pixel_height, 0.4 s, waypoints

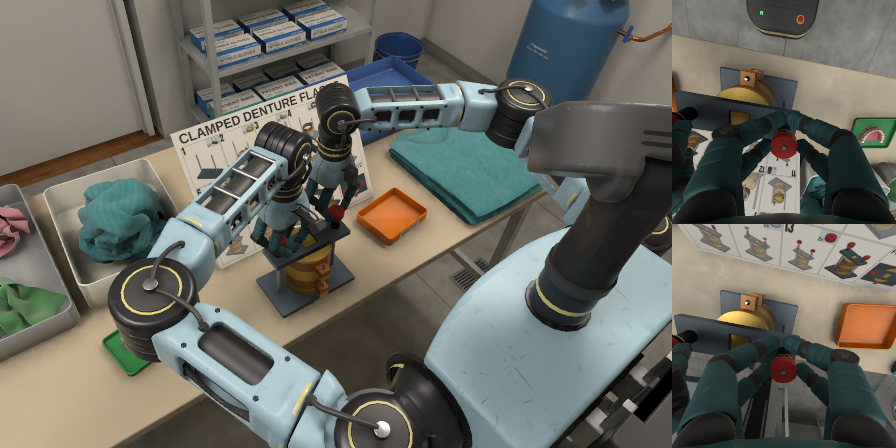R 35 717 701, 0 100 -1, 67 0 74, 2, tips 19 -12 128, 19 7 126, -19 20 131, -19 -21 131. L -46 717 599, 0 100 0, -70 0 -72, 0, tips 19 9 128, 19 -5 126, -19 -20 131, -19 21 131. Base. Camera 900, 5 74 67, 100 -7 0

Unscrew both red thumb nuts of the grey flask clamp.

R337202185501611500537t500484503i500521505m500509501r500492501 L274245183500611500540t500519503i500477504m500491500r500508500 B500500500
